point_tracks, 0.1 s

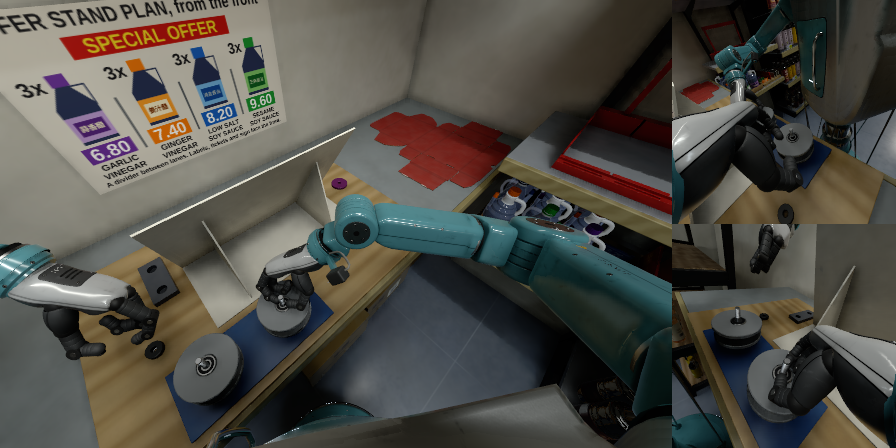R -101 156 462, -14 92 37, -96 -22 19, 4, tips 18 32 105, 18 60 106, 7 43 71. L -294 172 336, 14 92 37, -96 22 -19, 18, tips 17 -23 107, 17 -70 108, 6 -43 74. Base. Camera 526, 0 -66 -75
0: (286.3, 249.6, 0.418)
1: (287.8, 307.1, 0.460)
2: (276.2, 303.4, 0.464)
3: (0.018, 0.032, 0.105)
4: (0.018, 0.060, 0.106)
5: (0.007, 0.043, 0.071)
10: (75.6, 274.8, 0.292)
11: (106.1, 352.3, 0.333)
12: (137.4, 343.4, 0.340)
13: (0.017, -0.023, 0.107)
14: (0.017, -0.070, 0.108)
15: (0.006, -0.043, 0.074)
base: (0.000, 0.000, 0.000)

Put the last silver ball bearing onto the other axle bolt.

0: (285.5, 246.2, 0.410)
1: (289.3, 305.7, 0.451)
2: (272.9, 300.5, 0.458)
3: (0.017, 0.024, 0.107)
4: (0.016, 0.070, 0.107)
5: (0.007, 0.043, 0.073)
10: (75.7, 274.8, 0.292)
11: (106.2, 352.3, 0.333)
12: (137.5, 343.4, 0.340)
13: (0.016, -0.022, 0.107)
14: (0.017, -0.071, 0.108)
